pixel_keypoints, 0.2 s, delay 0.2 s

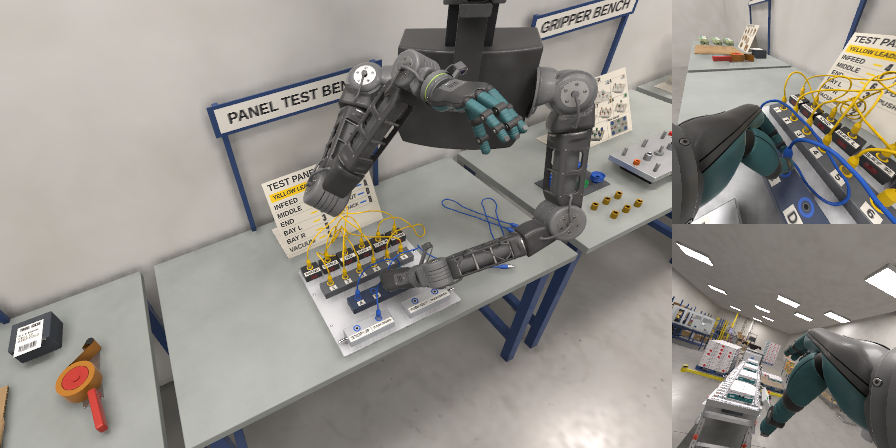R 275 -143 667, 52 86 -3, 6 -7 -100, 96, tips 15 -12 123, 21 106 124, 4 106 125, -13 107 122. L 172 172 1302, -4 16 99, 98 -19 7, 1, tips 15 -35 124, 16 -58 126, 7 -45 63, -10 -44 56. Base. Camera 1109, -9 -73 -68

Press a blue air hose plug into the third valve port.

R624282500 L558575501552577501549578501t502484495i503517494m500500499r500500499 B500500500
